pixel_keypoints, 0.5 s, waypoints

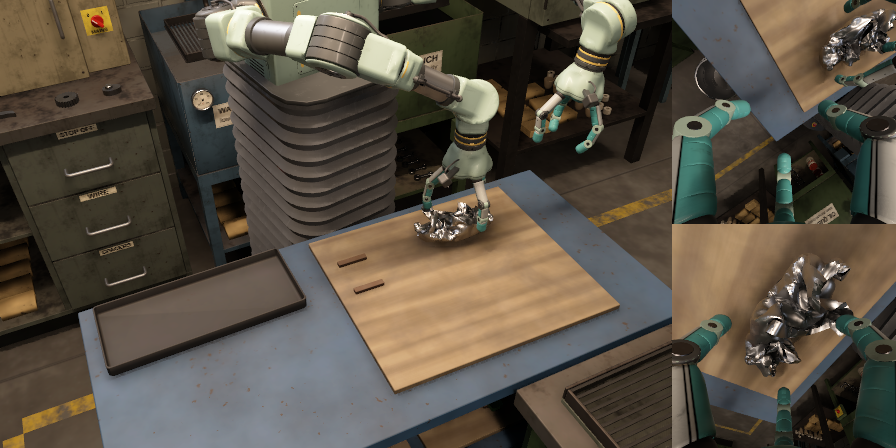R 258 -39 1349, 3 77 64, -39 -58 72, 123, tips 0 -70 147, 60 35 147, -60 35 147. L 449 -179 1337, -20 81 55, -90 7 -43, 84, tips 0 50 147, 43 -25 147, -43 -25 147. Camera 921, -4 -77 -64

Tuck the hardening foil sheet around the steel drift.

R627424521642526519604464520t500500500i500500500m500500500 L743285500699367499739367501t500500500i500499500m500500500
